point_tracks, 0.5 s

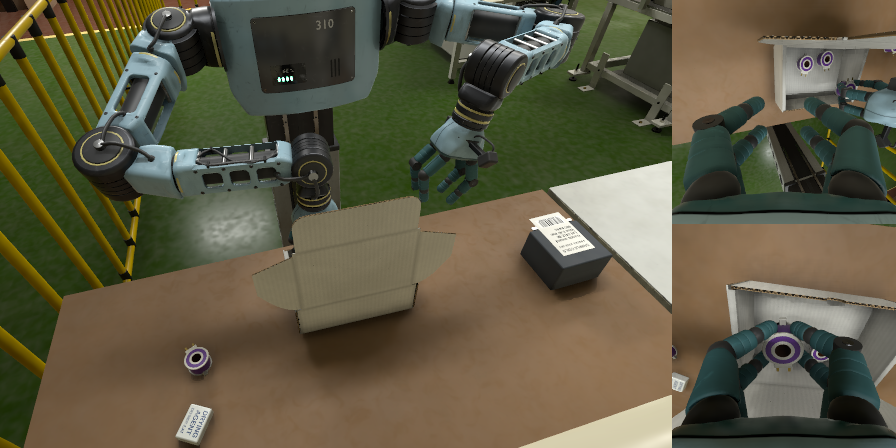R -35 56 779, 2 72 70, 93 -27 25, 12, tips 20 -14 129, 19 14 129, -19 20 131, -19 -22 131. L 178 -61 709, -26 77 59, -93 -4 -36, 40, tips 18 28 131, 19 -28 131, -19 -28 131, -19 28 131. Base. Camera 696, -3 -71 -70
0: (313.7, 206.3, 0.696)
1: (309.8, 253.6, 0.775)
2: (324.9, 249.0, 0.783)
3: (0.020, -0.014, 0.129)
4: (0.019, 0.014, 0.129)
5: (-0.019, 0.020, 0.131)
6: (-0.019, -0.022, 0.131)
10: (463.3, 129.5, 0.639)
11: (419.1, 188.3, 0.698)
12: (447.0, 190.7, 0.720)
13: (0.018, 0.028, 0.131)
14: (0.019, -0.028, 0.131)
15: (-0.019, -0.028, 0.131)
16: (-0.019, 0.028, 0.131)
base: (0.000, 0.000, 0.000)

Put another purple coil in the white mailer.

0: (326.4, 235.3, 0.755)
1: (324.8, 275.7, 0.836)
2: (333.5, 272.8, 0.841)
3: (0.018, -0.006, 0.126)
4: (0.018, 0.000, 0.123)
5: (-0.019, -0.002, 0.122)
6: (-0.019, 0.001, 0.122)
10: (504.3, 154.4, 0.582)
11: (442.9, 210.8, 0.632)
12: (469.8, 217.6, 0.660)
13: (0.018, 0.028, 0.130)
16: (-0.019, 0.027, 0.130)
